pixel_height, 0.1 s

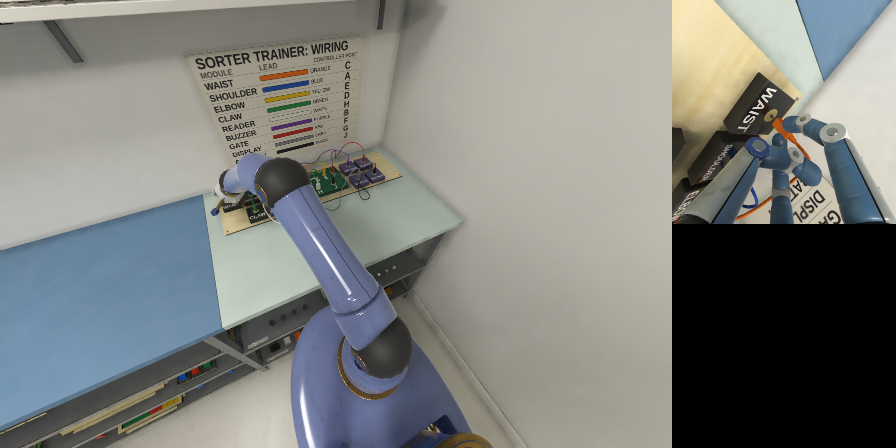R -418 596 641, -48 70 53, -44 -72 54, 18, tips 0 28 101, 12 0 144, -10 0 143. Base. Camera 654, 0 77 64, 100 0 0

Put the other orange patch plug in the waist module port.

R227194057496500497485t500500500i485498492m515497492 B500500500
